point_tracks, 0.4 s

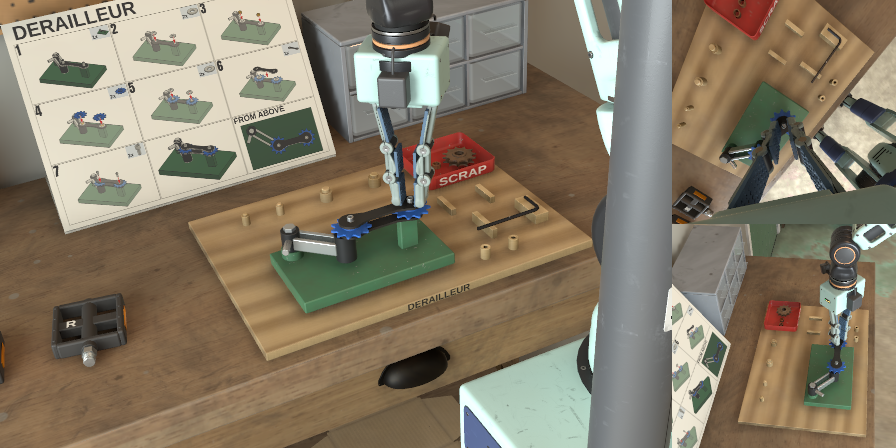R 88 -44 1106, 9 84 53, 95 9 -30, 15. Base. Camera 1555, -9 -84 -53
0: (403.3, 94.8, 1.042)
1: (394.6, 185.1, 1.111)
2: (422.5, 187.2, 1.101)
base: (0.000, 0.000, 0.000)

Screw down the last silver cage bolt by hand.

0: (403.5, 94.9, 1.043)
1: (397.8, 191.5, 1.099)
2: (419.5, 180.9, 1.115)
